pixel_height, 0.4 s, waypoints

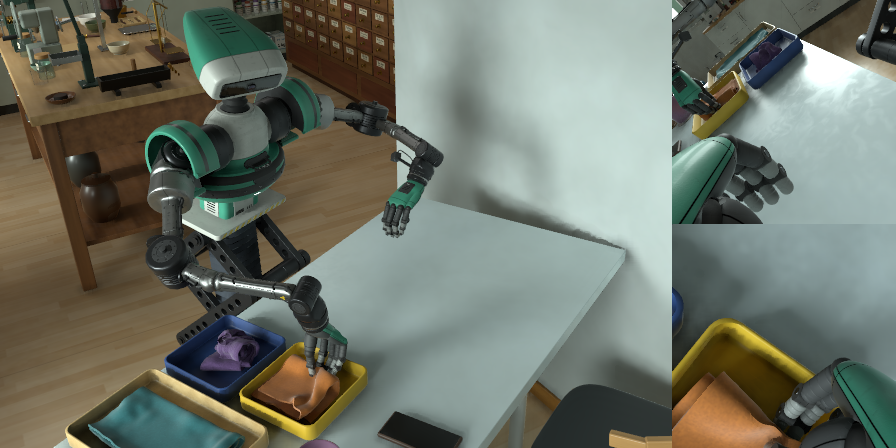R -104 1035 1258, -22 93 -28, 57 36 74, 4, tips 18 40 123, 20 61 126, 4 59 126, -13 52 122, -28 53 109. L 112 970 1769, -10 99 -10, 67 14 73, 46, tips 15 -16 124, 21 -77 125, 4 -77 125, -13 -78 122, -27 -79 110. Base. Camera 1075, -3 47 88, 100 6 0

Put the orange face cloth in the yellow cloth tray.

R317370034500500500496t501524489i500482493m501490496r500500500l500500500 L396227105500500500501i500500500m500501500r500501500l500500500 B500500500
